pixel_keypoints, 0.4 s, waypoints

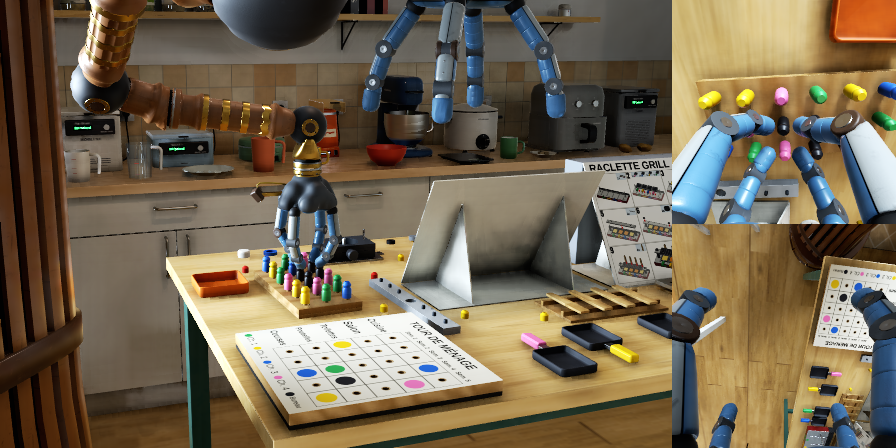R 148 -146 958, -1 97 22, 32 -21 92, 195, tips 0 -110 179, 109 0 179, 0 109 179, -109 0 179. L -61 72 1733, -1 97 23, -91 -10 41, 37, tips 0 28 179, 28 0 179, 0 -28 179, -28 0 179. Camera 551, 0 -97 -23

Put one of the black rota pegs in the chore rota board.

R627159500605326500637306500 L472495505461573504482578506t500500500i500500500m500500500r500500500
